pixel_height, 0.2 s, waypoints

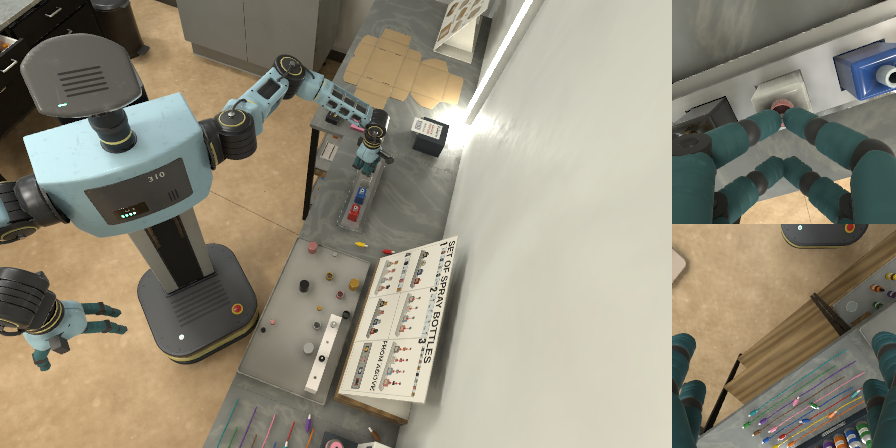R -372 800 188, 0 100 0, 85 0 52, 112, tips 19 -66 131, 19 66 131, -19 66 131, -19 -66 131. L 243 1104 875, 2 100 -1, -63 1 -77, 0, tips 20 7 129, 19 -9 129, -19 -6 129, -19 5 129. Base. Camera 1198, 11 86 50, 99 -13 0

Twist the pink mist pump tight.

R081336399500500500500 L364168093501501502522t499518502i500485502m500481502r500519502 B500500500
